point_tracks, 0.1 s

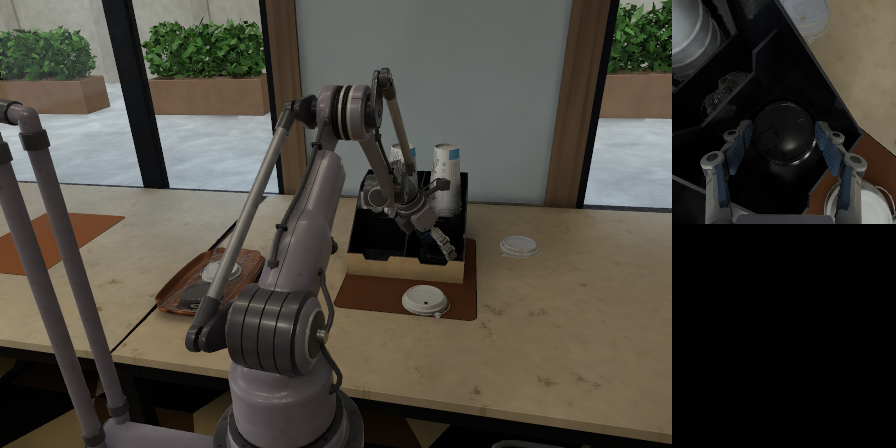R 238 54 1145, 51 66 56, 44 36 -82, 78. Camera 593, -5 -91 -42
0: (416.0, 211.5, 1.079)
1: (425.0, 238.2, 1.186)
2: (450.8, 255.0, 1.105)

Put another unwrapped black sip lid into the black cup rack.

0: (415.8, 215.3, 1.082)
1: (425.4, 242.2, 1.186)
2: (449.6, 258.2, 1.110)
